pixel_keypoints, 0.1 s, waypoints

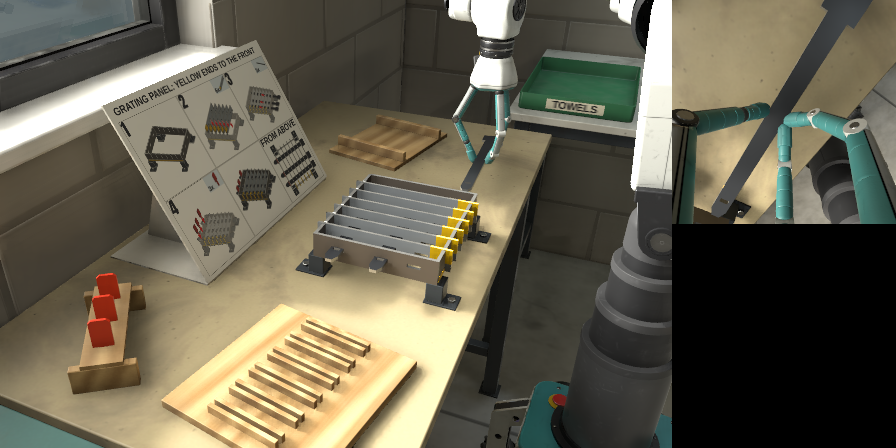R 296 -129 1270, 2 88 47, 93 15 -32, 10, tips 0 -23 199, 2 4 199, -6 4 196. Base. Camera 569, 0 -87 -49

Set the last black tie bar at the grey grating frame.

R653316489637403490656407488t499524492i485476489m517489492 B500500500
